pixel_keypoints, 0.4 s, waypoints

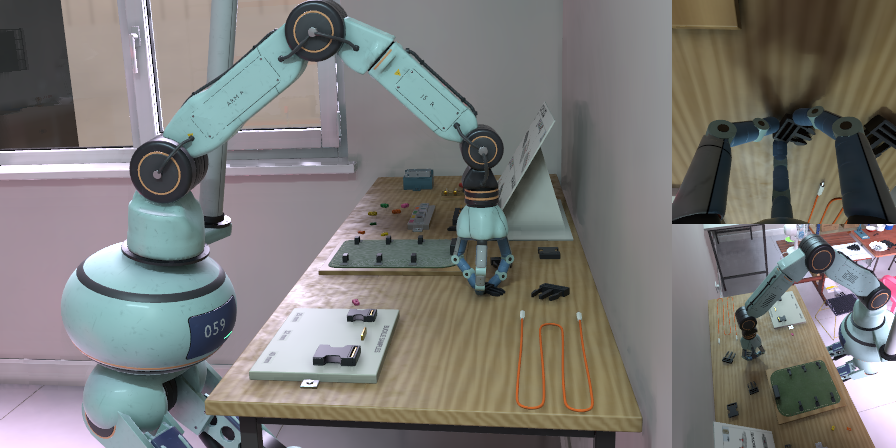R 267 109 1502, 5 97 24, 76 11 -63, 25, tips 0 -15 142, 22 7 145, -22 7 144. Base. Camera 482, -5 -97 -23

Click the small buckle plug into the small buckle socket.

R644490500638583497653587503t500500500i486498495m514498495
